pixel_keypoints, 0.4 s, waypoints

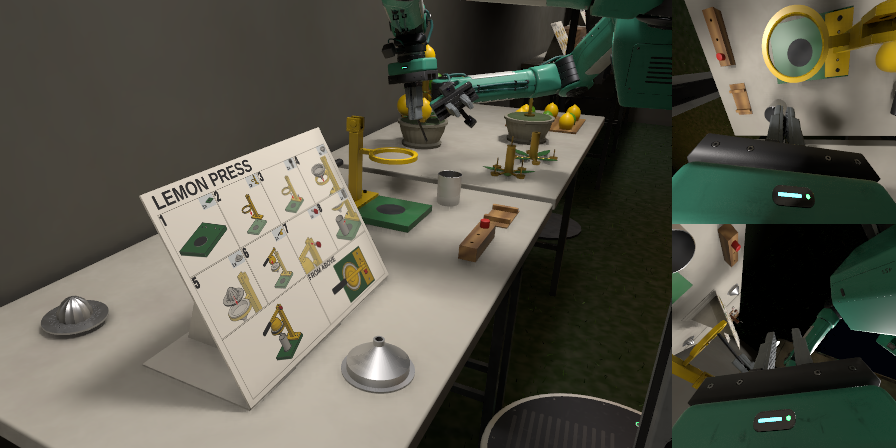R 302 -276 1362, 3 39 -92, 84 -51 -19, 24. L 183 -253 1318, 10 97 21, -66 -9 75, 5. Base. Camera 500, 0 -92 -39

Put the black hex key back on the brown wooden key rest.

R614312500617334500633319500 L608241482610320494613322496 B500500500
